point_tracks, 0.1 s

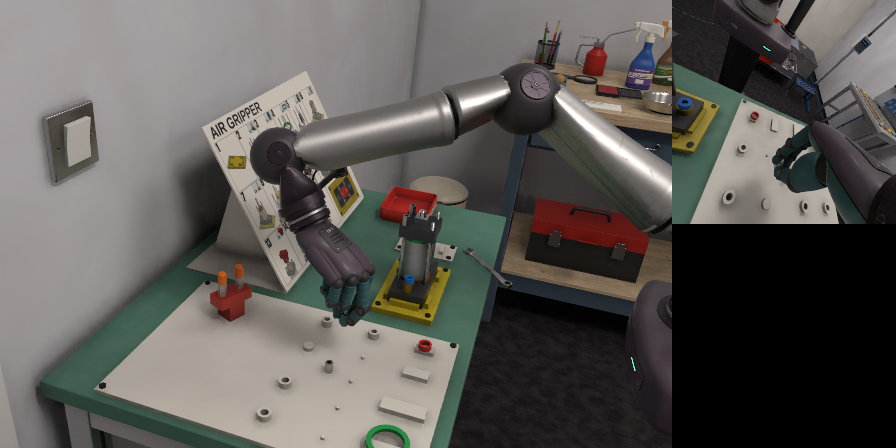R 11 124 898, -6 89 45, 80 31 -52, 0, tips 15 39 124, 25 53 126, 6 54 125, -10 43 56, -22 42 51. Base. Camera 588, 6 -89 -46
0: (348.6, 236.1, 0.844)
1: (337.3, 308.5, 0.903)
2: (348.7, 314.0, 0.893)
3: (0.015, 0.039, 0.124)
4: (0.025, 0.053, 0.126)
5: (0.006, 0.054, 0.125)
6: (-0.010, 0.043, 0.056)
7: (-0.022, 0.042, 0.051)
base: (0.000, 0.000, 0.000)

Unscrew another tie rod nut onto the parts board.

0: (340.6, 264.7, 0.850)
1: (329.8, 334.8, 0.910)
2: (341.5, 340.2, 0.900)
3: (0.016, 0.048, 0.122)
4: (0.023, 0.048, 0.124)
5: (0.006, 0.050, 0.123)
7: (-0.021, 0.042, 0.051)
